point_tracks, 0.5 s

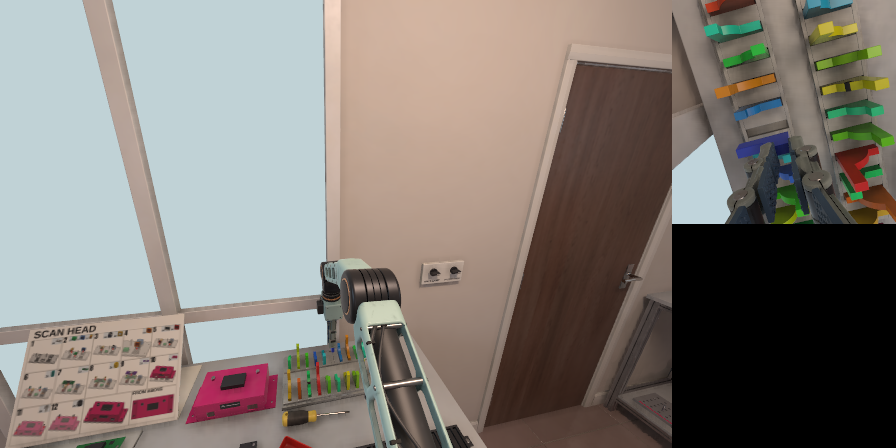R -16 425 822, 0 96 28, 20 27 -94, 13. Base. Camera 757, 0 -96 -28
0: (330.6, 311.0, 0.788)
1: (329.9, 335.5, 0.837)
2: (331.5, 342.4, 0.806)
base: (0.000, 0.000, 0.000)

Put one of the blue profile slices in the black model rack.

0: (331.4, 307.9, 0.752)
1: (329.8, 334.6, 0.797)
2: (333.7, 340.0, 0.773)
